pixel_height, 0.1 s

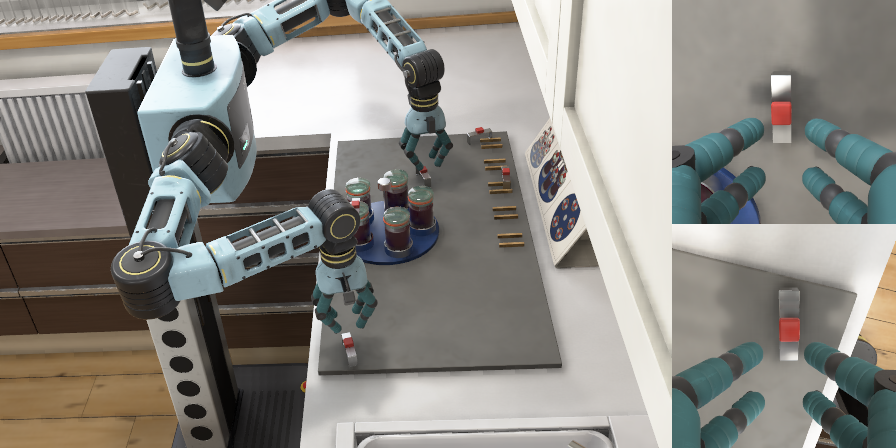R -75 982 1054, 0 100 0, -98 1 -19, 25, tips 19 -21 131, 19 21 131, -19 21 131, -19 -21 131. L 108 982 1547, 0 100 0, 97 0 24, 25, tips 18 21 131, 19 -21 131, -19 -20 131, -19 21 131. Base. Camera 1064, -6 59 80, 100 9 0

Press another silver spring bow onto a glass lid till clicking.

R345316082500500500501t500500500i500500500m500500500r500501500 L425158082500498500501t500500500i500500500m500500500r500500500 B500500500
